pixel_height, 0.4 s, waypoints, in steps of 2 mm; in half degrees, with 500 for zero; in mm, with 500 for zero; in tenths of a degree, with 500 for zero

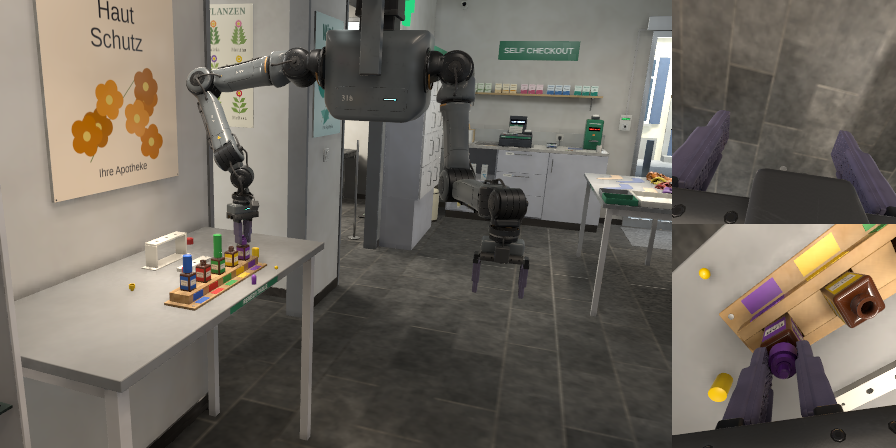R -293 491 1737, 0 100 0, -70 0 -71, 24. L 399 448 1217, 0 100 0, -96 0 29, 94. Base. Camera 1473, 1 24 97, 100 -3 0

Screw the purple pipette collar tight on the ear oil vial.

R242238491500581500494 B500500500
